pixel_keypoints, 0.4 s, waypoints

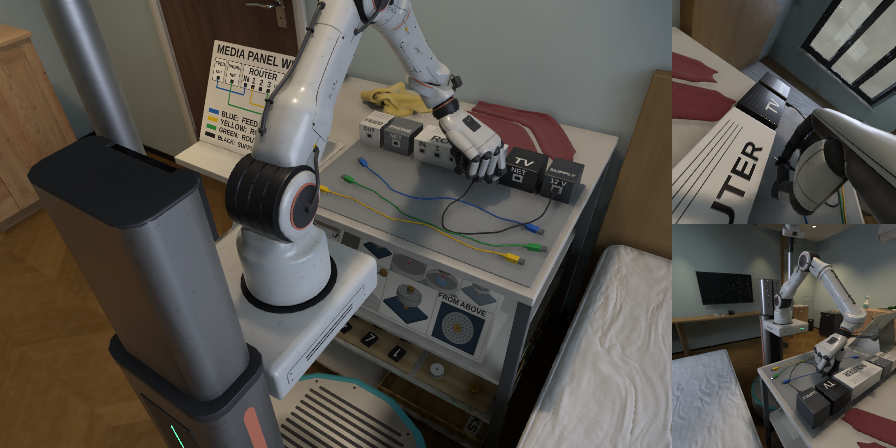R 351 -107 1272, 10 78 62, 75 34 -56, 0, tips 24 51 154, 26 80 157, 9 64 90, -14 61 80, -31 60 73. Base. Camera 797, -8 -76 -65

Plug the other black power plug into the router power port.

R643372501635432502644438499t501508497i502492496m500500500r500500499l501500500
